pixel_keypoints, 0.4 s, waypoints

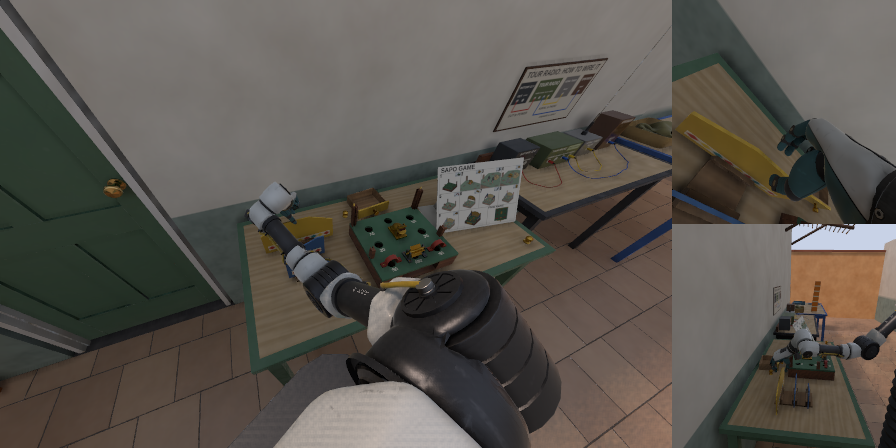R -168 -28 864, 28 58 77, -35 -68 64, 36, tips 15 21 125, 23 73 125, 6 73 125, -10 40 66, -21 39 60. Base. Head -46 46. Camera 784, 0 -69 -72

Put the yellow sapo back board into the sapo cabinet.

R446466538461503533458490533t500500500i500500500m500500500r499500500l500499500 B500500500
